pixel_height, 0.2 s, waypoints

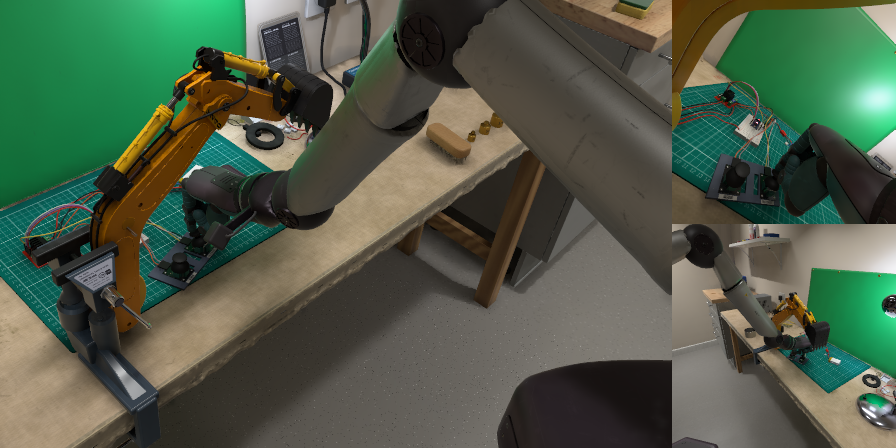R -133 665 746, -29 93 23, -71 -37 59, 0, tips 21 44 80, 17 48 125, 6 43 75, -10 40 66, -22 39 60. Camera 711, 7 65 76, 99 -11 0

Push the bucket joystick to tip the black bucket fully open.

R193225046500500500500t500500500i500501500m500500500r500500500l500500500
